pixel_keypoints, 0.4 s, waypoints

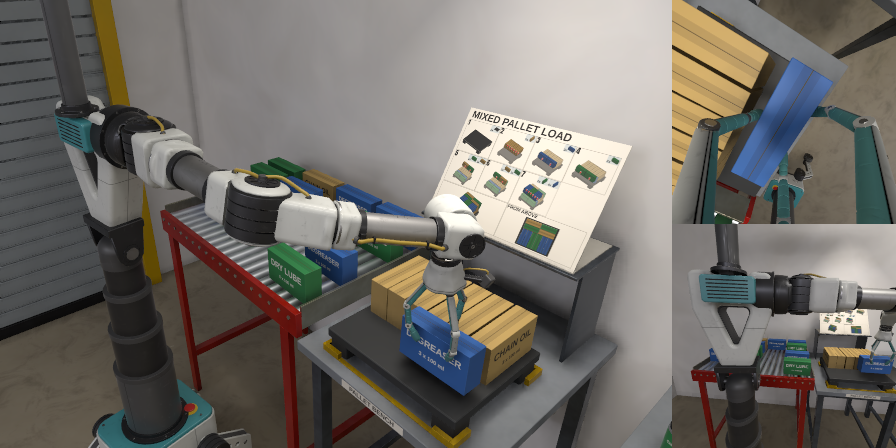R 217 247 1119, 3 88 47, -76 33 -56, 77, tips 0 -42 203, 41 21 199, -41 22 199. Base. Camera 1674, 0 -89 -46

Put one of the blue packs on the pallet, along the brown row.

R604620516613674511588701519t500514498i496490499m503490499
